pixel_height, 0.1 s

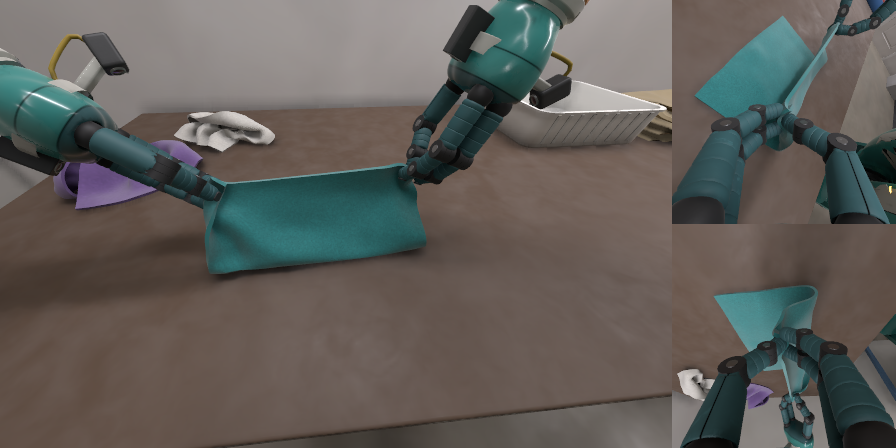R 95 142 236, -39 92 -4, 8 -1 -100, 0, tips 0 -5 146, 12 3 147, -12 5 147. L -142 148 199, 73 68 9, 55 -49 -68, 0, tips 0 6 142, 12 -8 145, -12 -8 145. Base. Head -3 45. Camera 243, 0 71 71, 100 0 0

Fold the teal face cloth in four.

R408168091500500500500t500525485i500481490m500479489 L212190085492491501500t500485492i500514493m500513494 B500500500
